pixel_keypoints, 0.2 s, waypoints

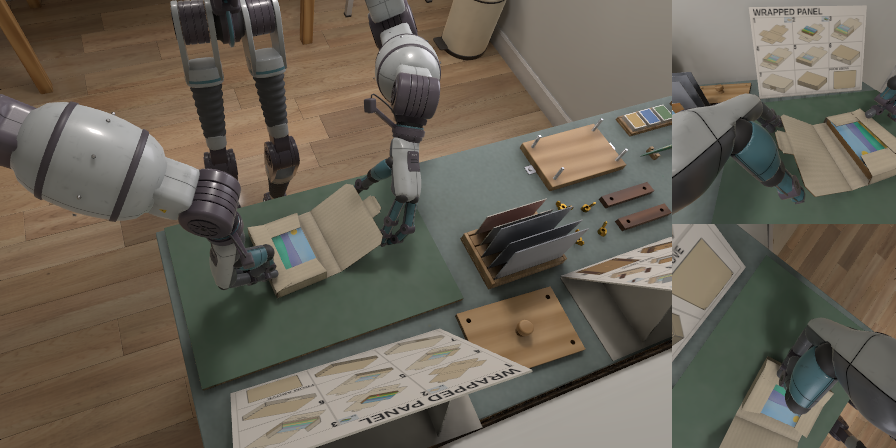R -127 91 955, 61 17 77, -69 58 42, 0, tips 30 55 100, 26 61 154, 9 55 93. L 75 -24 1036, -51 60 61, -44 -80 42, 114, tips 22 9 153, 29 -126 155, 6 -125 154. Base. Camera 940, 8 -50 -86

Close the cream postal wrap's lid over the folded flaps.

R386561506438566506431574506t500501500i497514503m500500500 L553433481505449486534530481t500500500i500500499m500500500 B500500500
